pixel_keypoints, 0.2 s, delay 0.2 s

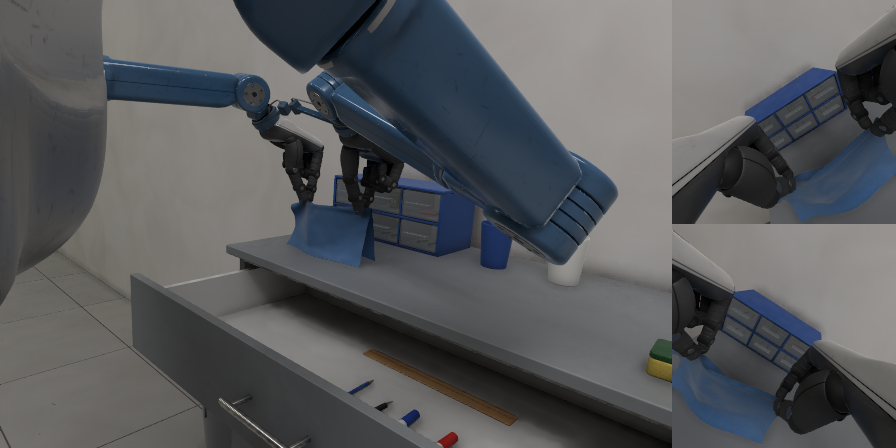R 56 -40 1018, -6 94 33, 69 -20 69, 0, tips 22 59 174, 25 78 176, 9 64 89, -14 61 79, -31 59 72. L -71 -72 1143, 8 97 22, -69 21 -69, 0, tips 22 -55 177, 24 -71 178, 9 -64 89, -14 -61 79, -31 -59 72. Camera 449, 5 -98 -20

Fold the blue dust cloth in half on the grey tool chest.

R538371515535452526541447525t503529488i503472487m500500500r500500500l501500500 L473364515479438521486433524t504462483i507537481m500500500r499500500l501500500
